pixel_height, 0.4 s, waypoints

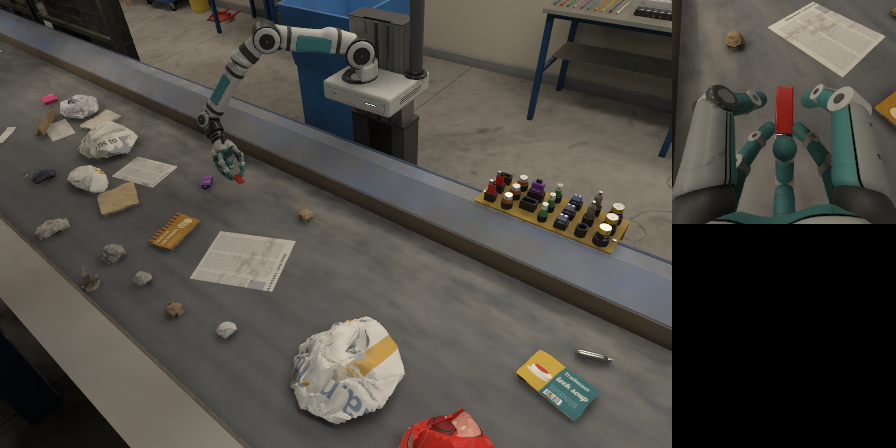R -487 1090 1557, 41 59 -69, -75 65 11, 40, tips 0 -45 147, 42 -14 146, 11 15 150, 13 -17 93, -17 -7 150. Base. Camera 1189, -6 66 75, 100 8 0

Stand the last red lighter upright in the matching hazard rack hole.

R255172119510478507485t500500500i500500500m493494496r500500500l507505497 B500500500
